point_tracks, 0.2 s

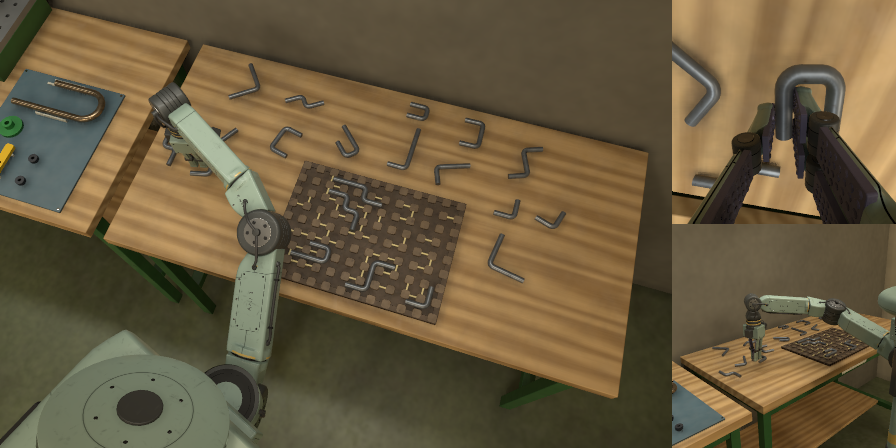R -356 -171 1461, 3 38 92, -8 92 -38, 13. Base. Camera 1332, -3 -39 -92
0: (185.1, 132.6, 1.350)
1: (199.2, 151.6, 1.468)
2: (196.9, 162.8, 1.455)
base: (0.000, 0.000, 0.000)

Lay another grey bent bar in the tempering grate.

0: (200.4, 140.2, 1.335)
1: (212.9, 161.3, 1.449)
2: (211.4, 168.2, 1.441)
